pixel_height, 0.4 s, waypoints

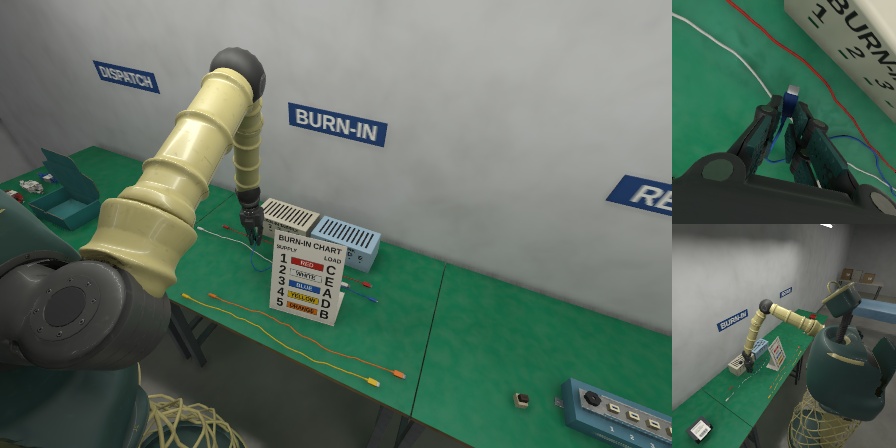R -286 865 898, 0 100 -1, 100 0 -3, 15. Base. Camera 945, 3 65 76, 100 -5 0

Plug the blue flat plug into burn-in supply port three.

R264239073501531500485 B500500500
